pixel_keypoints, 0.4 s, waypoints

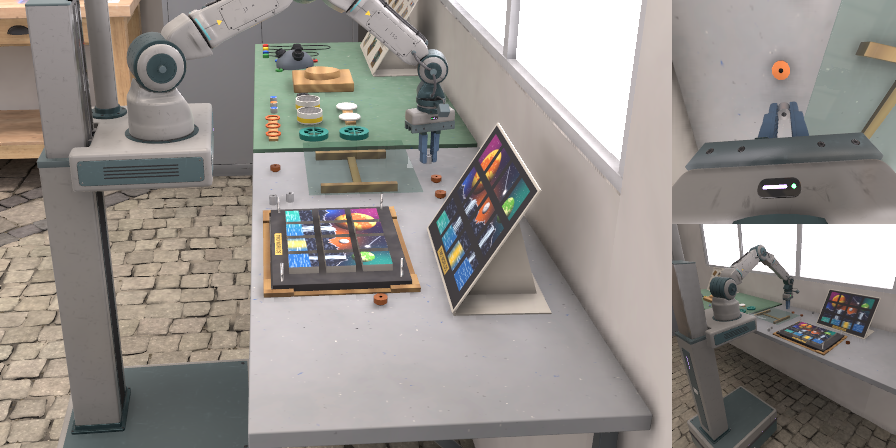R 224 -162 2233, 0 91 41, -94 14 -30, 16. Base. Camera 822, 0 -91 -41

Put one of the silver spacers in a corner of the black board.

R592307458594381459585383459 B500500500
